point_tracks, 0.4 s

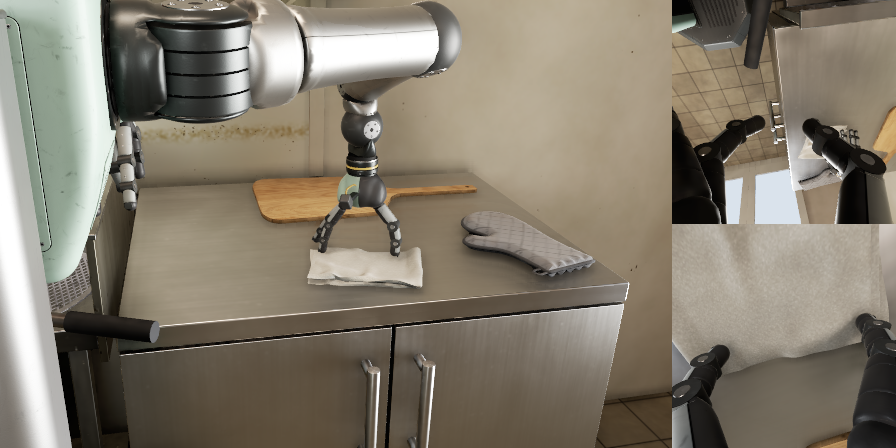R 51 40 1253, 2 93 36, -95 -9 29, 126, tips 0 -64 145, 23 74 147, 0 94 136, -23 95 135. L -280 -65 890, 15 85 51, -5 -51 86, 36, tips 0 28 145, 23 -102 130, 0 -26 147, -23 -103 129. Camera 521, 2 -93 -37
0: (361.3, 184.8, 1.210)
1: (398.4, 247.7, 1.232)
2: (325.8, 239.9, 1.275)
3: (0.000, -0.064, 0.145)
4: (0.023, 0.074, 0.147)
5: (0.000, 0.094, 0.136)
6: (-0.023, 0.095, 0.135)
10: (102.2, 93.3, 0.829)
11: (136.0, 167.0, 0.914)
12: (127.1, 185.2, 0.866)
13: (0.000, 0.028, 0.145)
14: (0.023, -0.102, 0.130)
15: (0.000, -0.026, 0.147)
16: (-0.023, -0.103, 0.129)

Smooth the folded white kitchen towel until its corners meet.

0: (366.2, 184.4, 1.212)
1: (403.0, 247.3, 1.234)
2: (330.6, 239.5, 1.276)
6: (-0.023, 0.094, 0.136)
14: (0.023, -0.103, 0.129)
15: (0.000, -0.026, 0.146)
